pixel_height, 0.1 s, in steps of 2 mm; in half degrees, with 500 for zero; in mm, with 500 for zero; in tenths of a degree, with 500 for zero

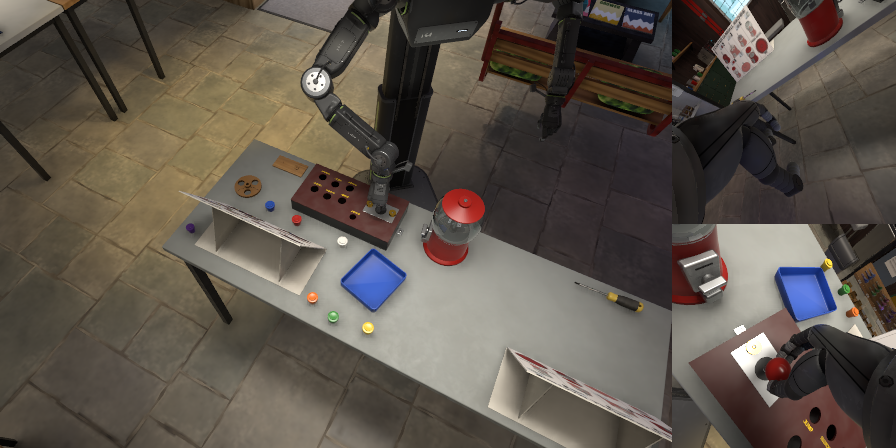R 158 1169 838, 8 92 38, -18 38 -91, 29, tips 12 18 105, 20 60 105, 5 59 105, -8 35 49, -18 34 44. L 748 1137 1114, 0 100 0, 15 0 99, 33, tips 13 -8 92, 13 -70 93, 5 -37 62, -8 -34 55, -18 -33 50. Base. Camera 2090, 0 84 54, 100 0 0

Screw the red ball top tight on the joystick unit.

R381200461499558501486t502506499i500499500m500499500r500500502l500499502 L538134476500500500501t500500500i500501500m500500500r500500500l500500500 B500500500
